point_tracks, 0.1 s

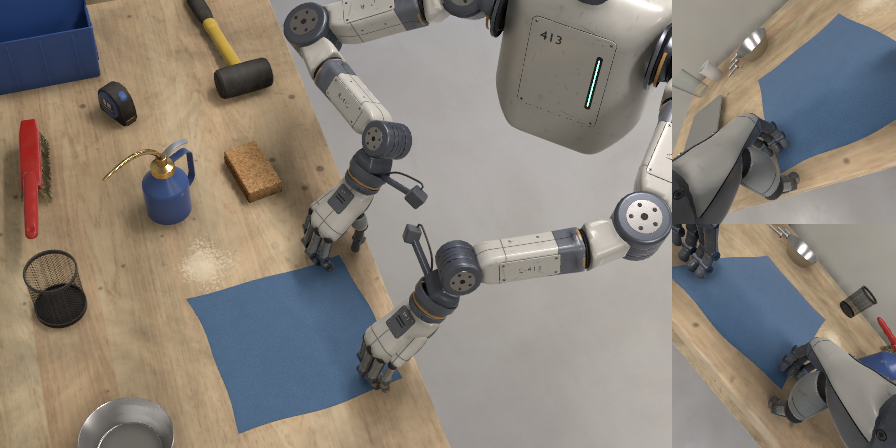R 10 49 1799, 4 61 79, -82 47 -32, 39, tips 15 20 125, 21 75 126, 4 74 125, -12 74 122, -28 76 109. L 82 210 1667, 6 61 79, 89 -38 23, 37, tips 15 -21 124, 21 -73 125, 4 -73 125, -12 -74 122, -28 -76 109. Camera 1436, 1 -64 -77
0: (337.9, 207.3, 1.704)
1: (355.6, 244.0, 1.808)
2: (326.0, 261.4, 1.789)
3: (0.015, 0.020, 0.125)
4: (0.021, 0.075, 0.126)
5: (0.004, 0.074, 0.125)
6: (-0.012, 0.074, 0.122)
7: (-0.028, 0.076, 0.109)
10: (387.4, 318.0, 1.573)
11: (405.6, 353.0, 1.674)
12: (372.3, 368.5, 1.661)
13: (0.015, -0.021, 0.124)
14: (0.021, -0.073, 0.125)
15: (0.004, -0.073, 0.125)
16: (-0.012, -0.074, 0.122)
17: (-0.028, -0.076, 0.109)

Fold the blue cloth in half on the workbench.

0: (357.1, 209.8, 1.708)
1: (374.8, 245.9, 1.812)
2: (345.4, 262.6, 1.795)
4: (0.022, 0.074, 0.126)
5: (0.004, 0.073, 0.125)
7: (-0.028, 0.077, 0.109)
10: (403.3, 322.5, 1.574)
11: (422.0, 356.6, 1.675)
12: (388.1, 371.6, 1.664)
17: (-0.028, -0.077, 0.109)
